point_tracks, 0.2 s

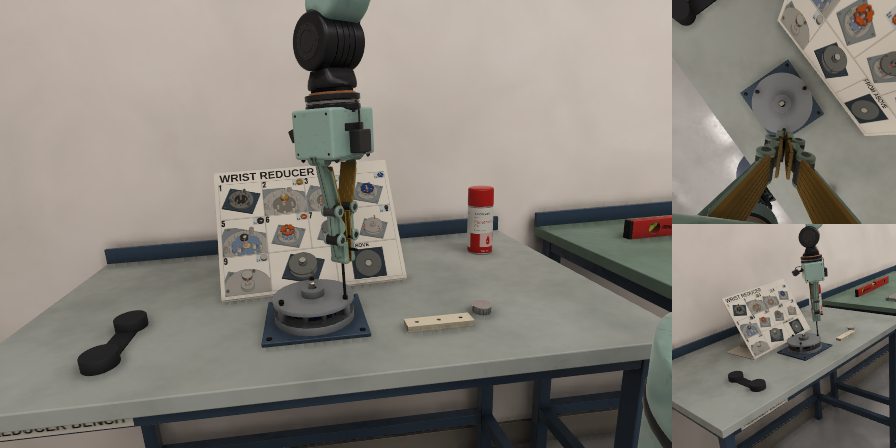R 12 45 715, 7 97 24, 60 -23 76, 4. Base. Camera 367, -6 -97 -25
0: (337.1, 181.0, 0.686)
1: (337.6, 250.3, 0.706)
2: (345.4, 246.6, 0.725)
base: (0.000, 0.000, 0.000)

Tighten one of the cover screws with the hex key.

0: (337.0, 182.1, 0.687)
1: (338.0, 251.0, 0.709)
2: (344.7, 247.9, 0.724)
